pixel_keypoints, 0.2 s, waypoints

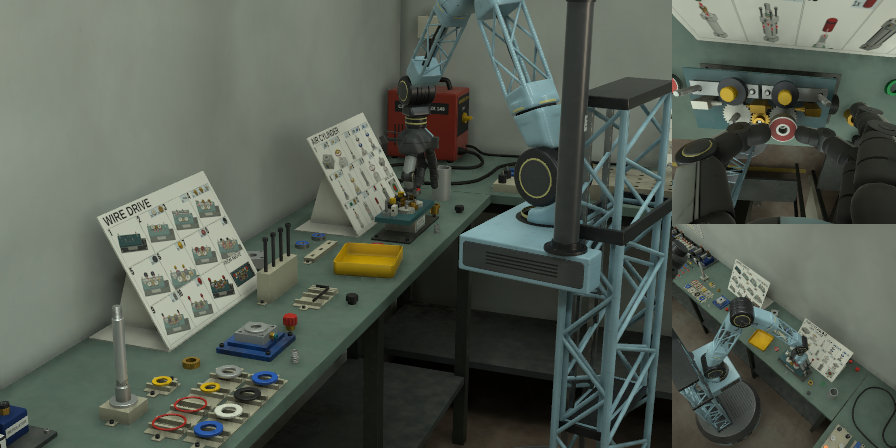R 220 -97 2789, 1 96 28, 36 -27 89, 28, tips 0 -28 159, 30 95 176, 0 23 161, -30 94 176. Base. Camera 809, -1 -96 -28

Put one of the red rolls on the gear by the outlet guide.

R578385500576450503579446498t500510496m500485493r500500500 B500500500
